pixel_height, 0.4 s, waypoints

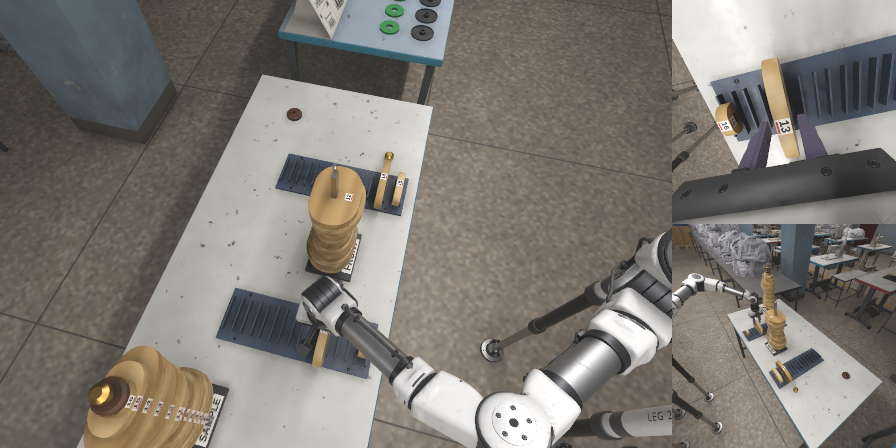R -19 946 241, 0 100 0, -97 0 25, 36. Base. Camera 1057, 1 88 48, 100 -1 0

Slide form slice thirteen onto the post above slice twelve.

R324329097500500500500
